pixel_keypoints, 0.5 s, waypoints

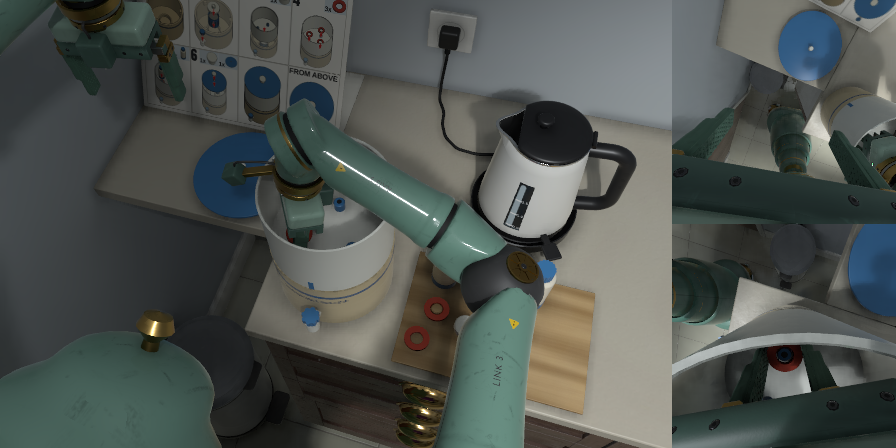R -58 9 881, -8 53 84, -23 -83 50, 38. L -265 -180 780, 6 50 86, 99 9 -12, 110. Camera 919, -6 -50 -86

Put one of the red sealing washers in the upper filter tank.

R462438501463532502457487499 L263184500
